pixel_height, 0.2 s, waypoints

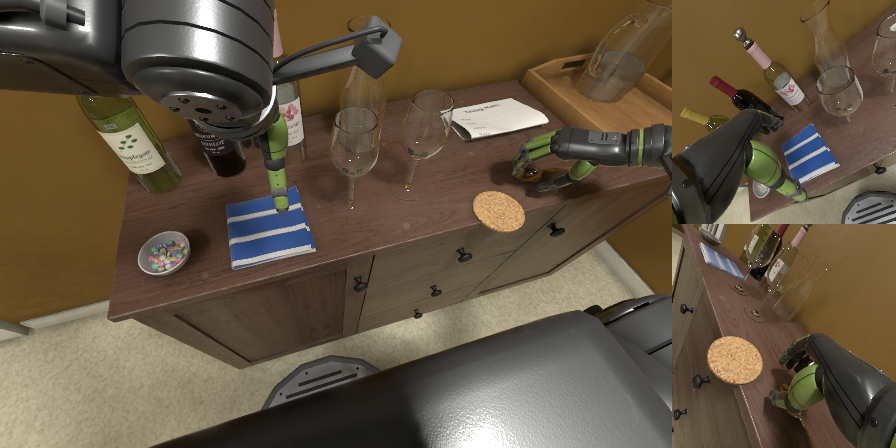R 383 423 391, -27 95 17, -82 -32 48, 42, tips 15 18 124, 21 75 126, 4 75 125, -12 75 122, -28 78 110. L -79 263 260, 0 100 0, 28 0 -96, 96, tips 15 12 123, 21 -106 124, 4 -106 125, -13 -107 122, -28 -104 102. Camera 473, 0 83 55, 100 0 0

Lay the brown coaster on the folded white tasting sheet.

R538200046511502521501t500500500i500501500m500500500r500500500l500500500 L272167210500500500500
